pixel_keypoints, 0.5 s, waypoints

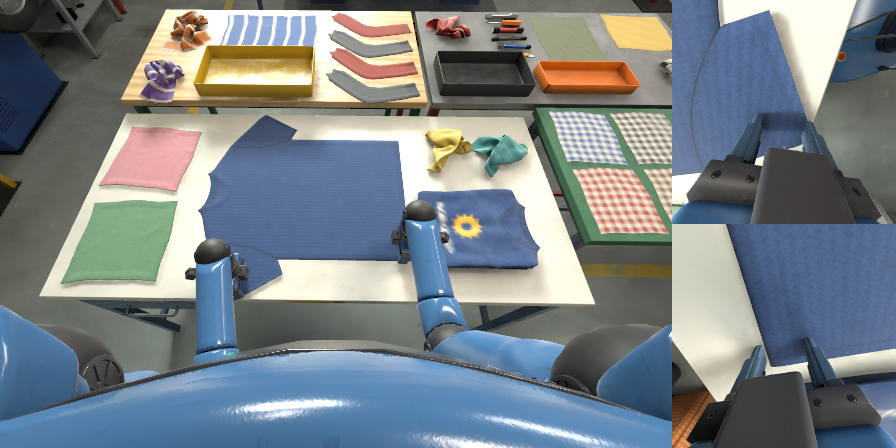R 205 84 945, 0 47 88, 2 -88 47, 56. L -282 176 898, 0 47 88, -1 88 -47, 56. Base. Head 0 62. Camera 1690, 0 -47 -88

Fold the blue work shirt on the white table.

R573514502566556502564522502 L391568503402606503406570503 B500500500
